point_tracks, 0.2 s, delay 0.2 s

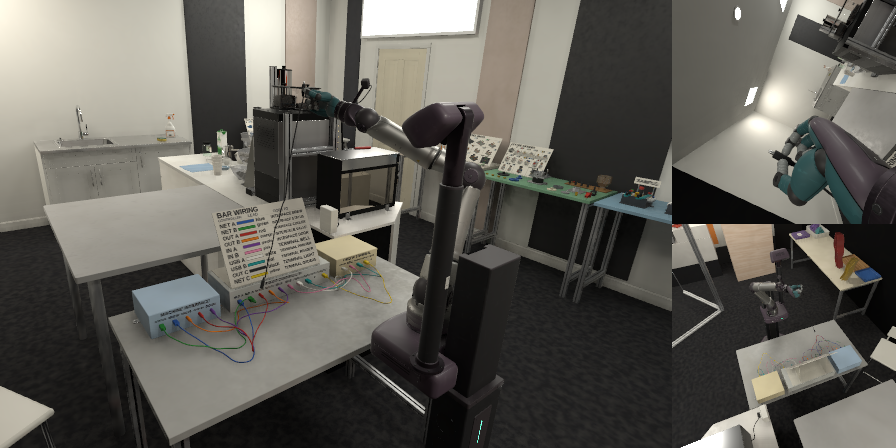R -111 -425 1336, -92 -27 -29, -19 -35 92, 1, tips 18 34 106, 19 56 108, 7 45 62, -10 43 56, -22 42 50. Base. Camera 901, 4 -94 -34
0: (334.7, 101.9, 1.371)
1: (300.3, 88.7, 1.326)
2: (299.5, 88.3, 1.345)
3: (0.018, 0.034, 0.106)
4: (0.019, 0.056, 0.108)
5: (0.007, 0.045, 0.062)
6: (-0.010, 0.043, 0.056)
7: (-0.022, 0.042, 0.050)
base: (0.000, 0.000, 0.000)

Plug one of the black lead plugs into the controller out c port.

0: (365.1, 109.4, 1.449)
1: (333.3, 97.1, 1.407)
2: (332.3, 96.7, 1.425)
3: (0.019, 0.043, 0.102)
4: (0.021, 0.046, 0.101)
6: (-0.010, 0.044, 0.055)
base: (0.000, 0.000, 0.001)
